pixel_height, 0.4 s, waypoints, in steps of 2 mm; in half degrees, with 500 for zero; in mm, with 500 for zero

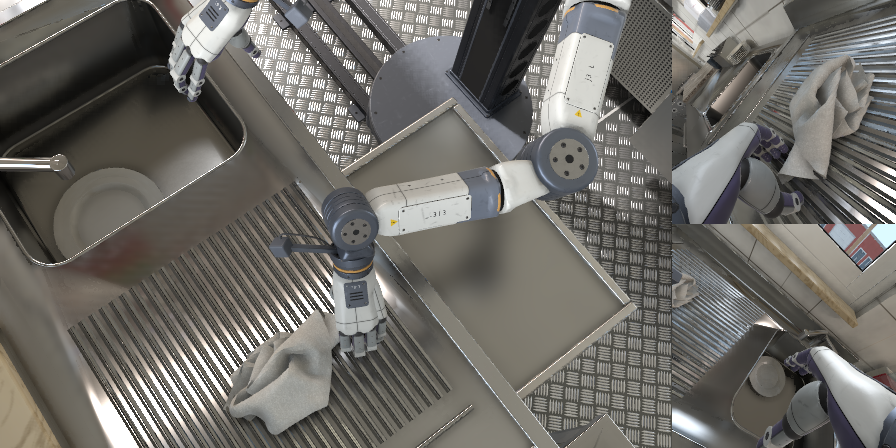R -151 963 585, 0 100 0, -80 0 -60, 96, tips 15 -12 123, 21 106 124, 4 106 125, -13 107 122, -28 104 102. L 38 1166 249, 0 100 0, -15 0 99, 57, tips 15 -11 124, 21 -83 125, 4 -83 125, -12 -84 122, -27 -85 109. Camera 2056, 2 94 34, 100 -2 0

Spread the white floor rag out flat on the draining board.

R222071546 L344323440500500500501t500500500i500500500m500500500r500500500l500500500
